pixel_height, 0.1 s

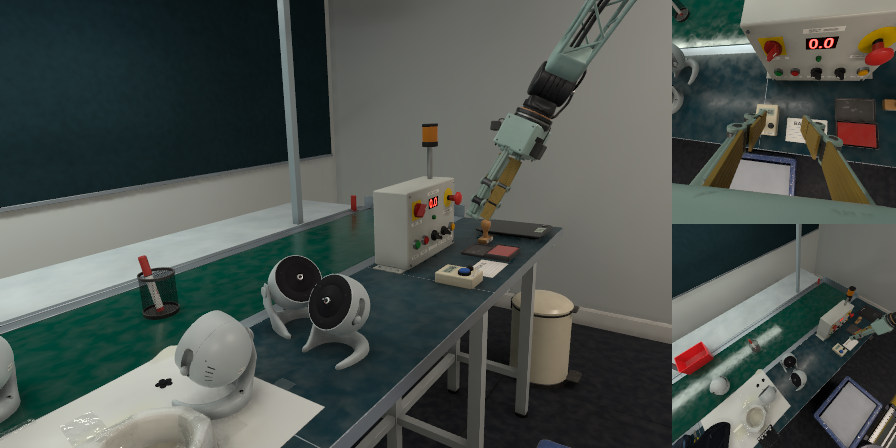R 367 266 1174, -44 89 8, 62 24 75, 70. Base. Camera 441, -1 24 97, 100 5 0

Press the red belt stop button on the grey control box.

done
